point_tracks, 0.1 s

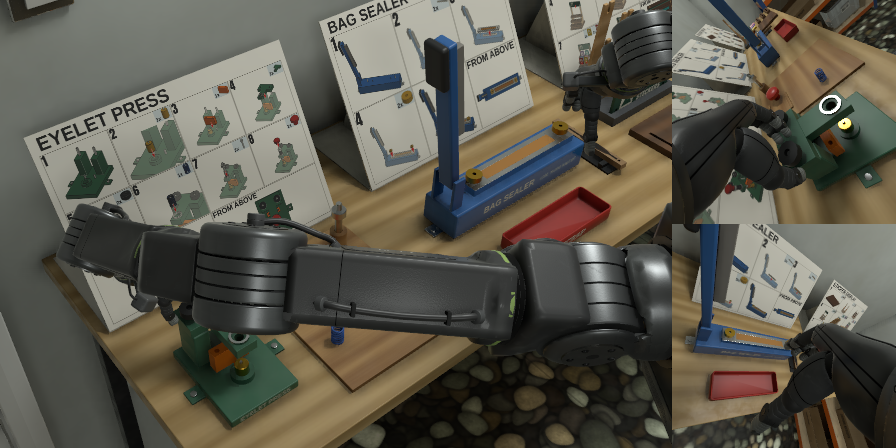R 331 -133 1118, -1 73 68, -5 -68 73, 81, tips 13 -10 103, 18 89 104, 3 89 105, -11 90 102, -24 88 86. L -193 110 1091, -1 73 68, -73 46 -50, 40, tips 13 -13 104, 20 -66 106, 5 -65 105, -9 -35 53, -18 -33 48. Base. Camera 939, 1 -73 -68
0: (599.4, 46.8, 1.037)
1: (589.3, 147.3, 1.081)
2: (569.4, 103.3, 1.155)
3: (0.013, -0.010, 0.103)
4: (0.018, 0.089, 0.104)
5: (0.003, 0.089, 0.105)
6: (-0.011, 0.090, 0.102)
7: (-0.024, 0.088, 0.086)
10: (178.0, 241.1, 1.010)
11: (170.0, 317.9, 1.076)
12: (207.1, 295.1, 1.106)
13: (0.013, -0.013, 0.104)
14: (0.020, -0.066, 0.106)
15: (0.005, -0.065, 0.105)
16: (-0.009, -0.035, 0.053)
17: (-0.018, -0.033, 0.048)
base: (0.000, 0.000, 0.000)

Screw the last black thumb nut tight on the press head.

0: (599.3, 46.8, 1.036)
1: (589.2, 147.3, 1.081)
2: (569.3, 103.3, 1.155)
10: (178.1, 241.2, 1.011)
11: (171.1, 318.9, 1.076)
12: (205.5, 294.3, 1.108)
14: (0.020, -0.065, 0.106)
15: (0.006, -0.065, 0.105)
16: (-0.009, -0.035, 0.055)
17: (-0.018, -0.033, 0.049)
